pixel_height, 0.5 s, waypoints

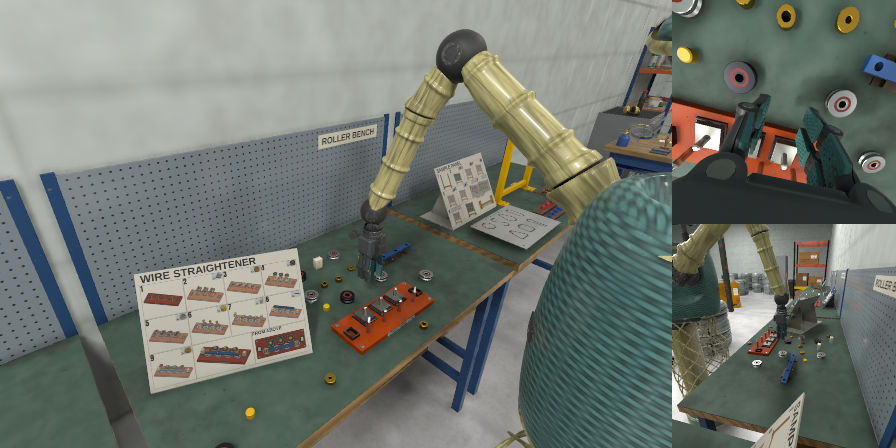R 128 717 1019, 1 100 0, 75 -1 66, 46. Base. Camera 808, 1 46 89, 100 -2 0

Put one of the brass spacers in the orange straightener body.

R340266069500499501500 B500500500
